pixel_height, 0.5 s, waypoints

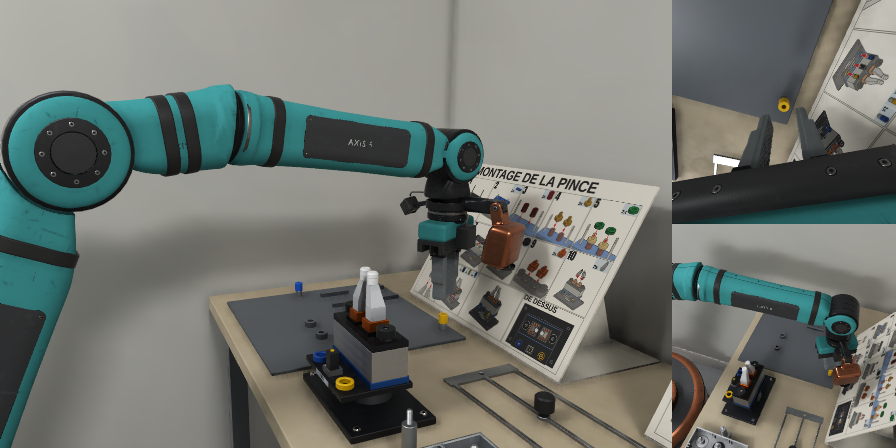R 180 287 876, 0 100 0, 61 0 79, 28. Camera 364, 0 19 98, 100 1 0

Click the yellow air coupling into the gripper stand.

R443313034
